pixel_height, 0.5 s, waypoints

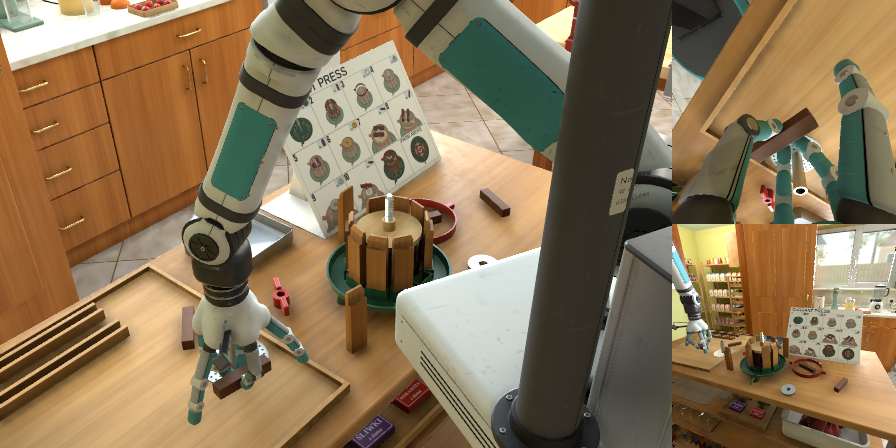R -162 761 746, 1 100 0, -61 1 80, 19, tips 0 -17 147, 89 -29 145, 10 13 147, -11 15 146, -90 -29 145. Base. Camera 847, -2 56 83, 100 3 0

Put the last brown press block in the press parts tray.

R240402027500500501486t500501500i500500500m500499500r500499500l500500500 B500500500
